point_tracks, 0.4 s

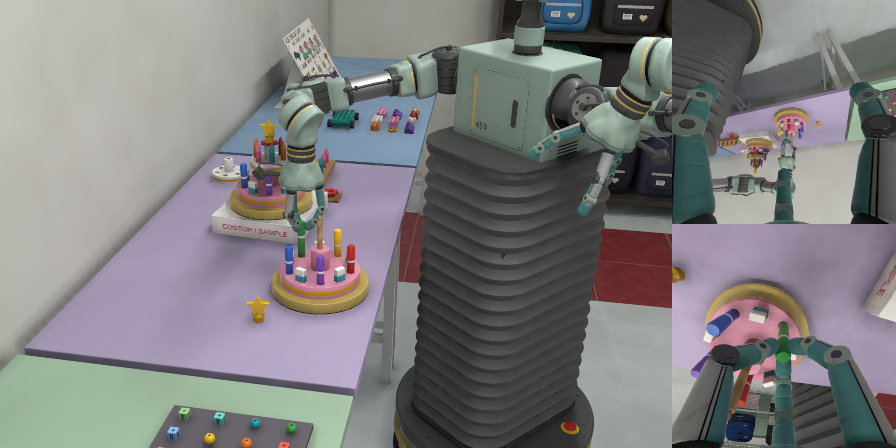R -75 0 1645, -2 91 42, 52 -35 78, 11, tips 0 -14 146, 11 6 146, -12 6 145. L 413 -77 1315, -37 73 58, -4 61 -79, 142, tips 0 82 147, 71 -41 147, -71 -41 147. Base. Camera 831, 1 -90 -43
0: (300.2, 171.0, 1.594)
1: (296.3, 225.5, 1.632)
2: (304.2, 220.4, 1.657)
3: (0.000, -0.014, 0.146)
4: (0.011, 0.006, 0.146)
5: (-0.012, 0.006, 0.145)
10: (613.9, 123.2, 1.246)
11: (583.5, 206.6, 1.251)
12: (564.3, 153.5, 1.379)
13: (0.000, 0.082, 0.147)
14: (0.071, -0.041, 0.147)
15: (-0.071, -0.041, 0.147)
base: (0.000, 0.000, 0.000)

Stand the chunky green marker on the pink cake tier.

0: (300.2, 179.8, 1.603)
1: (297.8, 232.9, 1.645)
2: (302.9, 229.6, 1.661)
3: (0.000, -0.002, 0.139)
4: (-0.005, -0.004, 0.136)
5: (0.004, -0.002, 0.136)
10: (614.0, 123.1, 1.246)
11: (583.6, 206.4, 1.251)
12: (564.4, 153.4, 1.379)
